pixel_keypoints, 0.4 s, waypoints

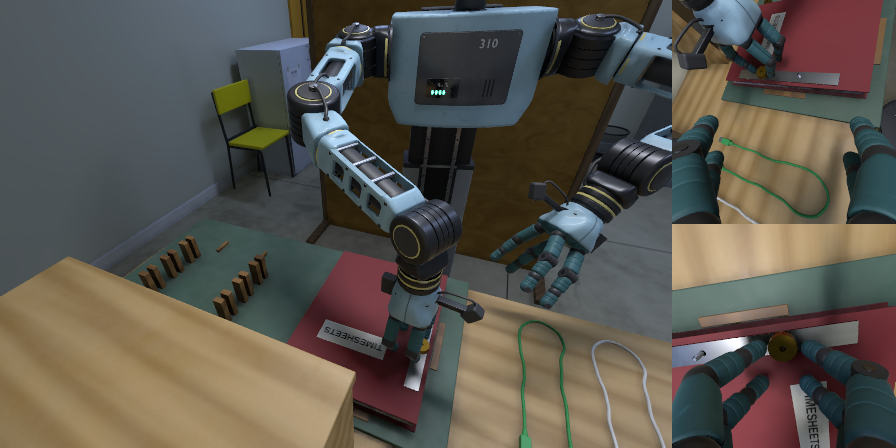R 122 190 529, 4 82 57, -52 51 -68, 29, tips 18 -23 131, 19 23 131, -19 23 131, -19 -22 131. L 299 82 521, -61 75 26, 14 -23 96, 112, tips 18 66 131, 19 -66 131, -19 -67 131, -19 66 131. Base. Camera 519, -5 -82 -57

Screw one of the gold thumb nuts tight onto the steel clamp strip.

R579594500575657494569684506t500505500i500494500m500495500r500505500 L741491500667553500701600500t500500500i500500500m500500500r500500500 B500500500
